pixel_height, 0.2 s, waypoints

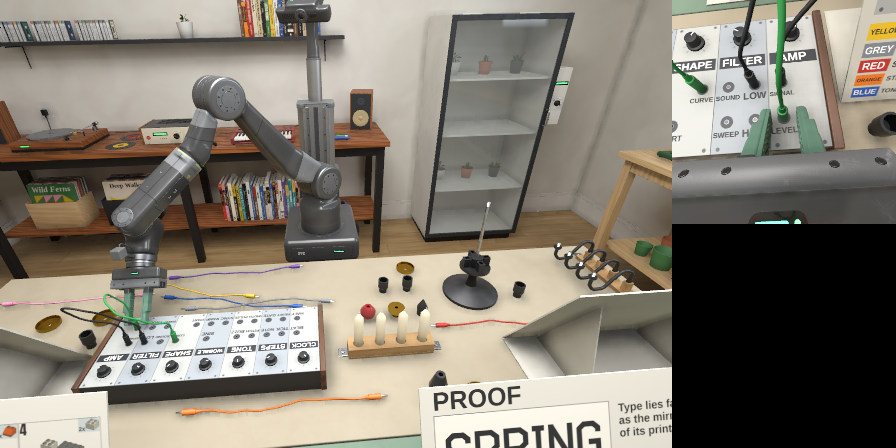R -479 589 603, 5 72 -70, -100 0 -7, 26. Base. Camera 668, -1 49 87, 100 2 0

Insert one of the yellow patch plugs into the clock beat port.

R135308099500501500500 B500500500
